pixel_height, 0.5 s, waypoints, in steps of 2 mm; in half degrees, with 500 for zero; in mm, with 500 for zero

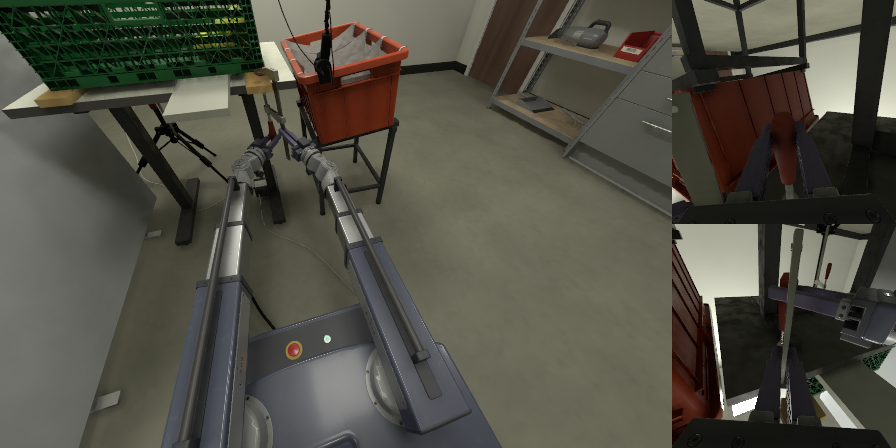R -192 401 791, -67 -24 70, -72 0 -69, 6. L -248 456 859, 28 -1 96, -96 0 28, 26. Camera 978, 0 76 65, 100 0 0

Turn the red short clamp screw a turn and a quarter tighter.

R282131288500500500495 L273136260500470500520
